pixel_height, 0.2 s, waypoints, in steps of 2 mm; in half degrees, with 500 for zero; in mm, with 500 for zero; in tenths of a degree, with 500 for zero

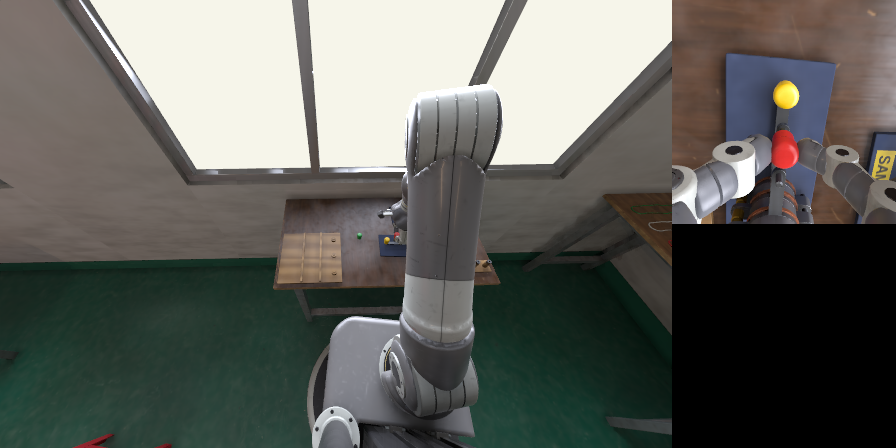R 247 749 501, 0 100 3, -1 -3 100, 14, tips 0 -20 175, 30 108 170, 0 18 177, -30 95 176. Base. Camera 1595, 0 81 59, 100 0 0

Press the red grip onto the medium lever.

R396233422500500500486t500527487i500500500m500458476r500500500 B500500500
